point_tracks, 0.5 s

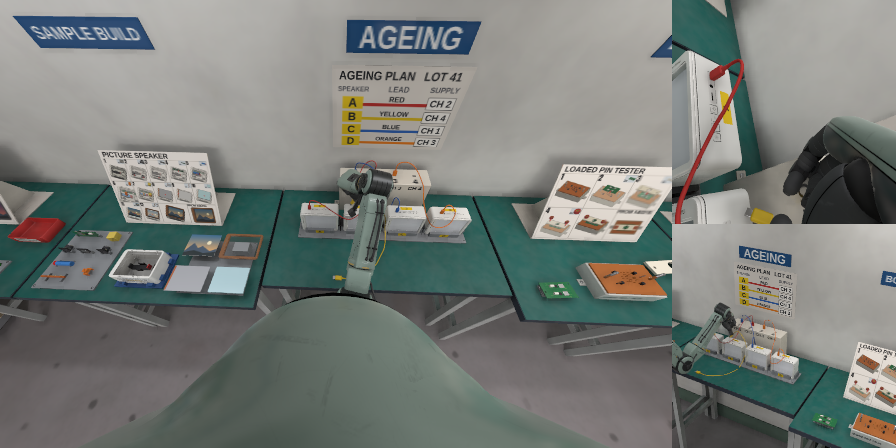R 65 -105 865, 21 31 93, -66 -65 37, 11, tips 22 35 129, 24 78 130, 8 52 89, -14 48 80. Base. Camera 1575, 0 -58 -82
0: (346.7, 180.6, 0.753)
1: (354.6, 198.1, 0.859)
2: (349.2, 193.3, 0.870)
3: (0.022, 0.035, 0.129)
4: (0.024, 0.078, 0.130)
5: (0.008, 0.052, 0.089)
6: (-0.014, 0.048, 0.080)
base: (0.000, 0.000, 0.000)

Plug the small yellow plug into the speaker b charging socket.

0: (346.1, 181.8, 0.760)
1: (354.9, 199.2, 0.864)
2: (349.8, 194.1, 0.876)
3: (0.022, 0.036, 0.129)
